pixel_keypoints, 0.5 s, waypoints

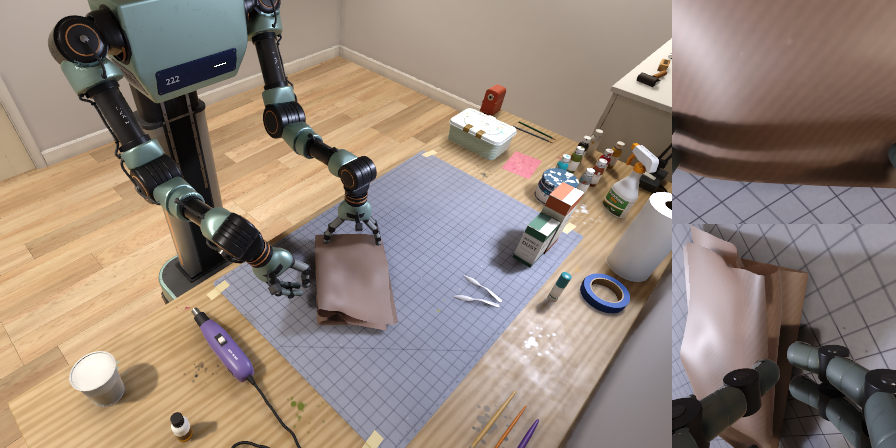R -84 145 1027, 49 52 70, -83 52 19, 5, tips 0 -12 146, 12 10 147, -12 11 147. L 47 43 1241, -3 72 70, -100 2 -7, 126, tips 0 75 144, 12 -73 146, -12 -73 146. Camera 916, 4 -72 -70

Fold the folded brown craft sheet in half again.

R434555500467587501460593499t500500500i500500500m500500500 L518476504492524504538522503t500496502i500504501m500504501
